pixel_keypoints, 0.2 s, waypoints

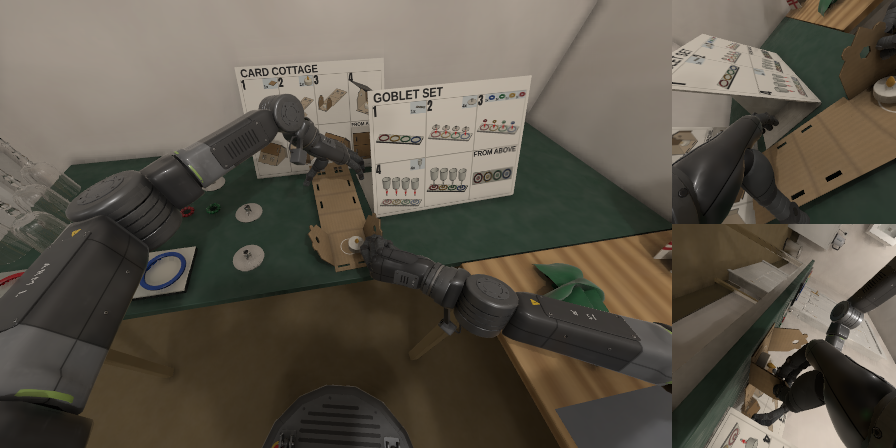R 86 38 506, -19 -59 79, -98 17 -12, 0, tips 16 37 124, 24 50 125, 5 48 121, -10 43 56, -22 42 51. L -5 -116 630, -1 55 84, -98 17 -12, 96, tips 14 26 114, 21 -121 115, 4 -122 116, -12 -122 112, -28 -118 91. Base. Head 3 40. Camera 474, -1 -64 -77

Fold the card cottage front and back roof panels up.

R560590500543523500534526500t501527487i496486493m499488491r500500500l500500500 L497380503t501501500i500500500m500500500r500500500l500499501 B500500500
